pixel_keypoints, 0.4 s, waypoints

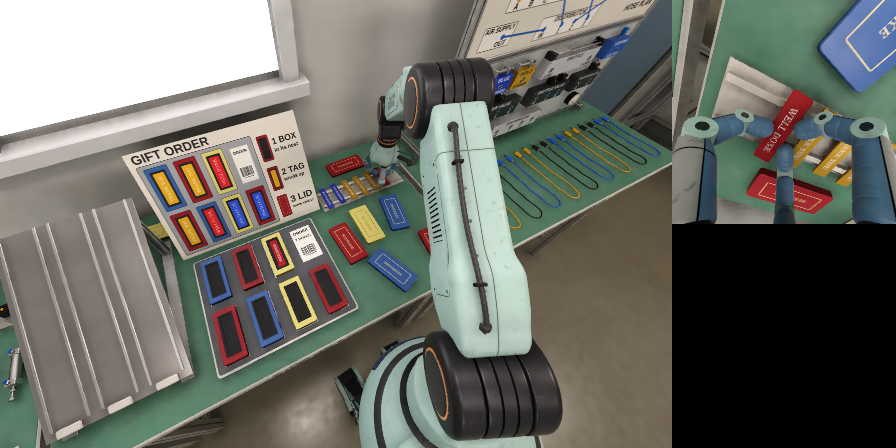R 151 -159 923, 0 56 83, -91 35 -23, 23, tips 0 -20 133, 16 10 131, -16 10 131. Base. Head -28 56. Camera 1516, 0 -56 -83

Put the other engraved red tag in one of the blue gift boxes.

R549380469547421471539425474t500504498i499498499m501498499
